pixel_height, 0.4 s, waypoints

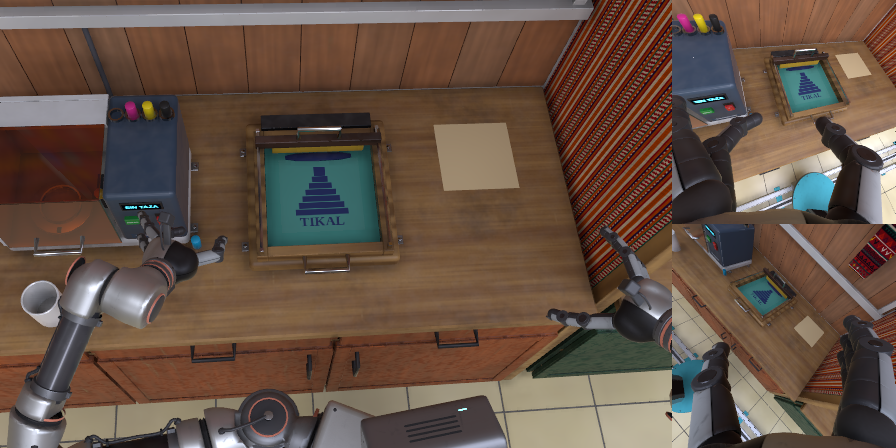R 453 990 381, -45 58 68, 58 -40 71, 126, tips 0 -75 145, 23 74 147, 0 74 147, -23 74 147. L -181 1169 513, 26 63 73, 96 -10 -26, 63, tips 0 47 145, 23 -102 129, 0 -33 147, -23 -102 129. Base. Camera 1561, 6 90 42, 100 -6 0

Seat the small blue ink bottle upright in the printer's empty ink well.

R585277571 L198235326493467502481t500483500m500504500 B500500500
